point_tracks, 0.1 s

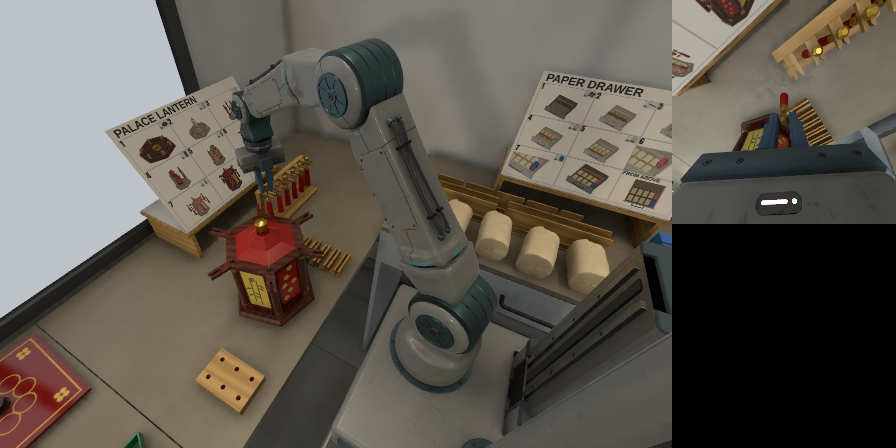R -191 -102 846, -2 72 70, 86 -35 38, 14. Base. Camera 1525, 1 -72 -70
0: (258.0, 146.2, 0.762)
1: (258.8, 187.4, 0.839)
2: (270.8, 183.6, 0.853)
base: (0.000, 0.000, 0.000)

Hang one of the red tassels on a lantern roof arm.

0: (253.8, 148.7, 0.739)
1: (257.4, 189.8, 0.819)
2: (264.9, 188.1, 0.825)
